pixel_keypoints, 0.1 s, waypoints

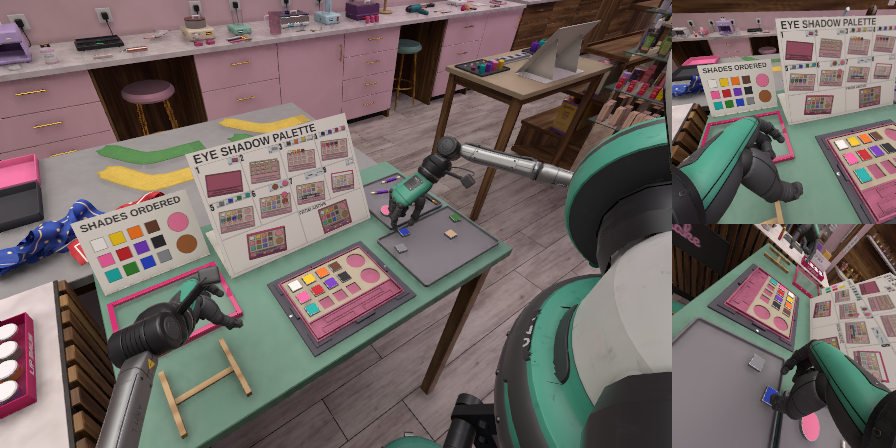R 179 -1 933, -3 75 66, -92 24 -32, 20, tips 15 23 125, 15 71 126, 6 44 74, -10 40 66, -22 39 59. L -203 154 654, 44 40 81, 60 53 -59, 45, tips 15 -6 124, 15 -87 126, 6 -44 74, -10 -40 66, -22 -39 59. Base. Camera 658, 3 -75 -66

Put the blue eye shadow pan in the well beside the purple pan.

R576446519575497519561504516t500500500i500500500m500500499r500500500l500500500 L339597501399641498384603504t500500500i500500500m500500500r500500499l500500500
